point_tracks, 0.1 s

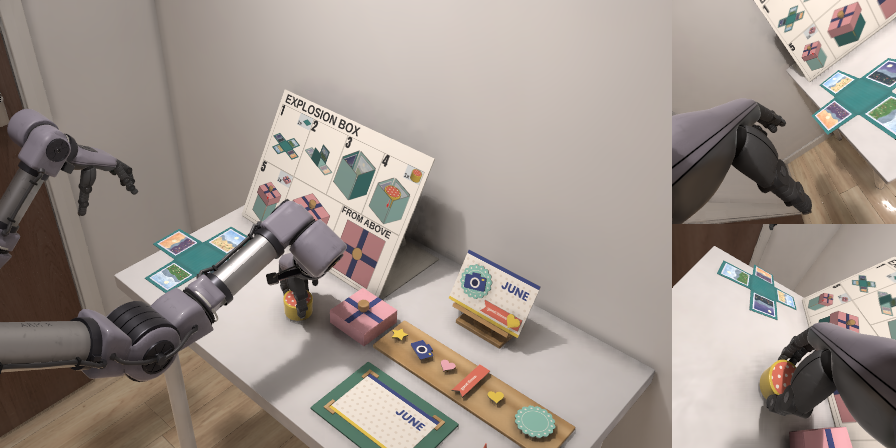R -77 145 1396, 1 81 59, -35 -55 76, 48, tips 14 15 124, 23 76 125, 5 78 125, -13 70 122, -33 71 110. L -480 -53 1545, 2 81 59, -70 43 -57, 96, tips 15 12 123, 26 -105 124, 5 -106 125, -16 -106 122, -40 -102 103. Base. Camera 974, -1 -81 -59
0: (291.9, 249.5, 1.325)
1: (300.2, 310.7, 1.370)
2: (289.1, 288.4, 1.421)
3: (0.014, 0.015, 0.124)
4: (0.023, 0.076, 0.125)
5: (0.005, 0.078, 0.125)
6: (-0.013, 0.070, 0.122)
7: (-0.033, 0.071, 0.110)
10: (94.3, 147.9, 1.474)
11: (81.4, 209.2, 1.511)
12: (129.9, 186.5, 1.578)
13: (0.015, 0.012, 0.123)
14: (0.026, -0.105, 0.124)
15: (0.005, -0.106, 0.125)
16: (-0.016, -0.106, 0.122)
17: (-0.040, -0.102, 0.103)
base: (0.000, 0.000, 0.000)

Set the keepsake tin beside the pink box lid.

0: (298.8, 254.8, 1.320)
1: (305.9, 313.4, 1.371)
2: (297.1, 295.8, 1.411)
3: (0.017, 0.034, 0.122)
4: (0.022, 0.065, 0.123)
5: (0.005, 0.070, 0.123)
6: (-0.013, 0.068, 0.121)
7: (-0.034, 0.071, 0.110)
10: (94.3, 147.8, 1.474)
11: (81.3, 209.0, 1.512)
12: (129.8, 186.3, 1.578)
